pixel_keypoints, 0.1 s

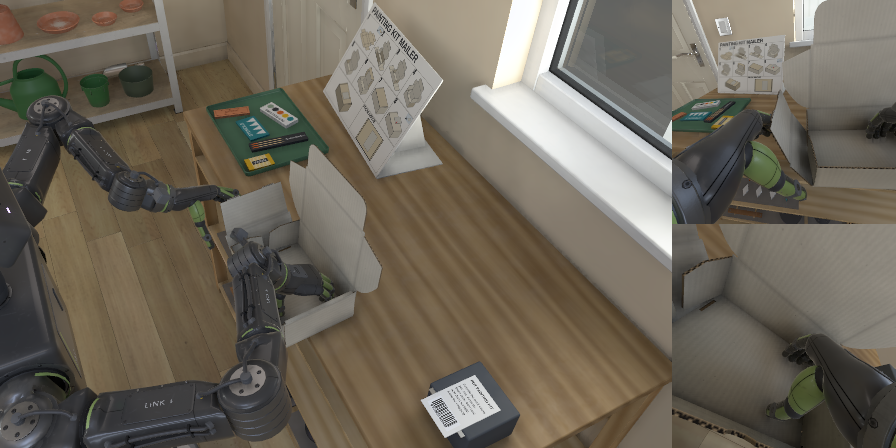R -73 162 1285, -1 70 71, 87 -35 36, 77, tips 12 0 124, 21 93 126, 4 91 125, -12 94 122, -27 95 107. L -235 3 1336, 54 72 44, -61 69 -38, 96, tips 15 9 124, 21 -104 125, 4 -103 125, -13 -104 122, -27 -101 104. Base. Camera 1843, 2 -70 -71

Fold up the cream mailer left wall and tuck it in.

R463565507445634507483608505t503502501i500499500m500501501r500500500l500500500 L366452487384538501418479496t500500500i501500500m500500500r500500500l500499499
